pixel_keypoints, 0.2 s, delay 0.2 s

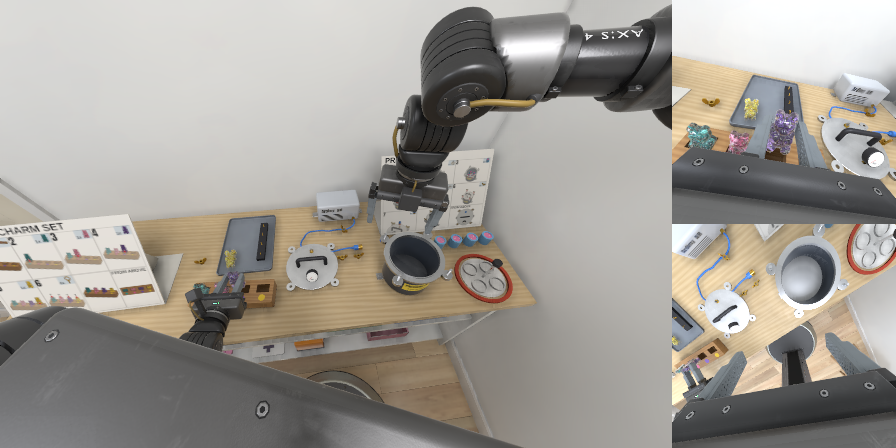R 133 -5 472, 0 64 77, 97 19 -16, 110. L -293 157 640, -5 -50 86, 100 -4 4, 33. Base. Camera 1493, 0 -64 -77

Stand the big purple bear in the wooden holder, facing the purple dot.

R577426500531486501593504500 L383636520404583517396583519 B500500500
